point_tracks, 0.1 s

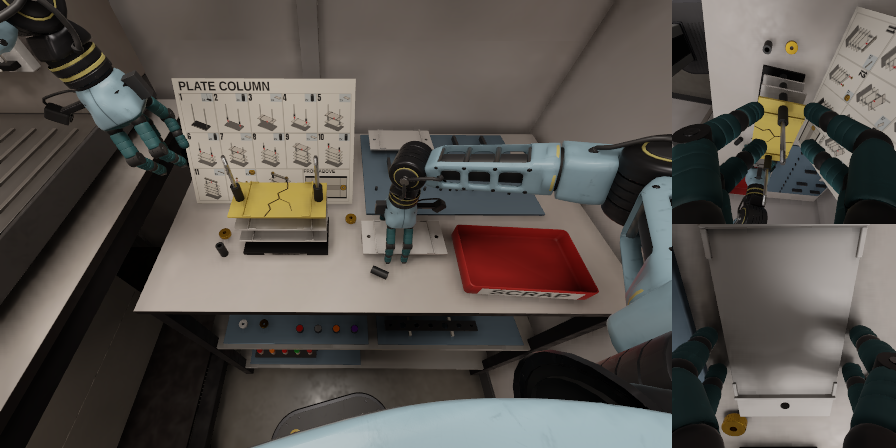R 138 29 669, 1 60 80, 0 80 -60, 108, tips 18 -62 131, 19 62 131, -19 62 131, -19 -61 132. L -277 -117 463, 25 53 81, -22 -78 58, 32, tips 18 24 131, 19 -24 131, -19 -23 131, -19 24 131. Base. Camera 573, 0 -60 -80
0: (400.7, 202.3, 0.572)
1: (389.0, 214.2, 0.707)
2: (395.3, 258.1, 0.631)
3: (0.018, -0.062, 0.131)
4: (0.019, 0.062, 0.131)
5: (-0.019, 0.062, 0.131)
6: (-0.019, -0.061, 0.132)
10: (102.5, 86.6, 0.365)
11: (171.2, 143.6, 0.478)
12: (167.4, 163.3, 0.448)
13: (0.018, 0.024, 0.131)
14: (0.019, -0.024, 0.131)
15: (-0.019, -0.023, 0.131)
16: (-0.019, 0.024, 0.131)
base: (0.000, 0.000, 0.000)

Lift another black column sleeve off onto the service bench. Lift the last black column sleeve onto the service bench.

0: (403.0, 193.2, 0.549)
1: (390.2, 209.7, 0.679)
2: (395.4, 248.3, 0.614)
3: (0.018, -0.050, 0.131)
4: (0.019, 0.051, 0.131)
5: (-0.019, 0.051, 0.132)
6: (-0.019, -0.050, 0.132)
10: (103.7, 91.4, 0.369)
11: (173.4, 147.0, 0.479)
12: (170.8, 163.4, 0.455)
13: (0.018, 0.022, 0.130)
14: (0.019, -0.021, 0.130)
15: (-0.019, -0.020, 0.130)
16: (-0.019, 0.021, 0.130)
